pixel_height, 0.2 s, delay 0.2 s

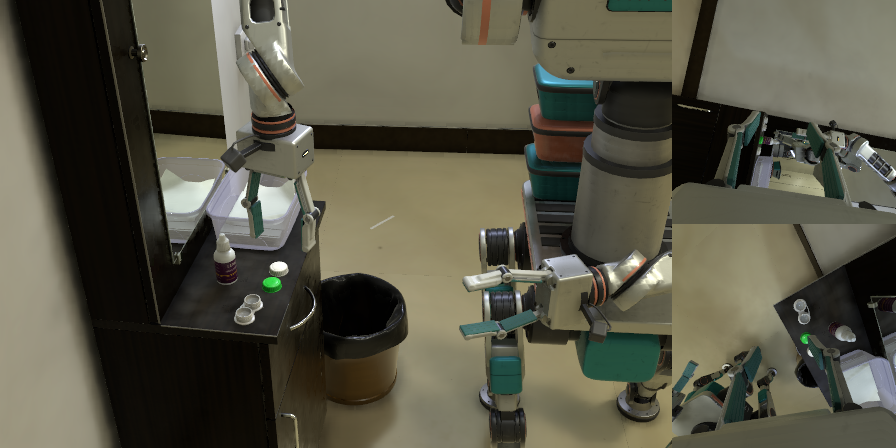R -104 709 1090, 0 100 0, -89 0 45, 80. L 188 801 1009, -97 0 -24, 0 -100 0, 80. Camera 864, -2 54 84, 100 3 0

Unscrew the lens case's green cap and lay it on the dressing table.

done
